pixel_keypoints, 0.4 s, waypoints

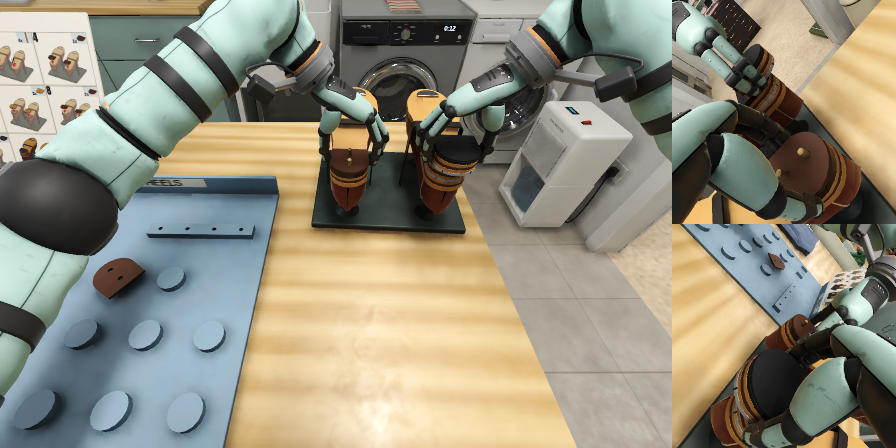R 161 -95 406, -1 67 74, -100 -5 3, 59, tips 13 3 105, 17 75 105, 3 75 105. L 21 -100 440, 0 67 74, -100 -3 4, 54, tips 13 -6 105, 18 -73 105, 4 -73 105. Base. Head 0 29. Camera 399, 0 -67 -74

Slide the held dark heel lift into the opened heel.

R650252496648395497584392496t500497500i500504500m500504500 L516279510493402508533404509t500495500i500504500m500502500 B500500500
